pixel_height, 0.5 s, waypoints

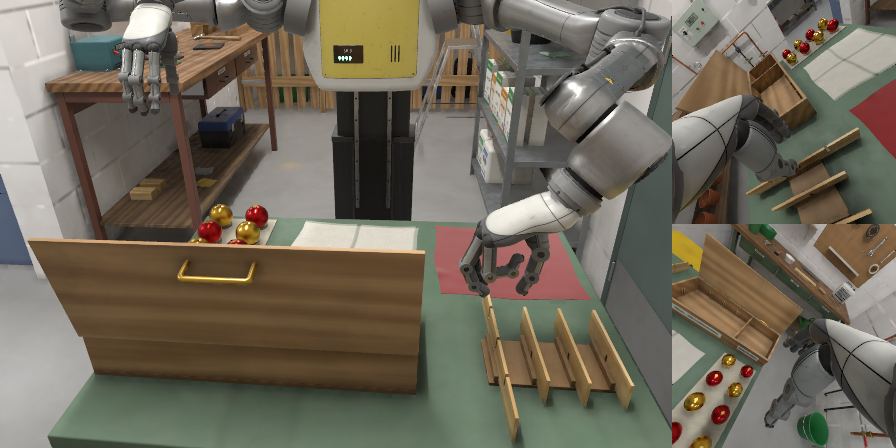R -300 217 893, 0 100 0, -11 0 -99, 104, tips 9 -10 133, 25 112 135, 7 113 135, -11 113 131. L 215 416 597, 0 100 0, 99 0 -11, 35, tips 14 -25 134, 25 -76 135, 7 -76 135, -11 -44 71. Base. Camera 539, -1 47 88, 100 3 0

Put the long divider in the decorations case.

R163095322 L498303091500500500492t500492500i499504499m500504499r500500499 B500500500
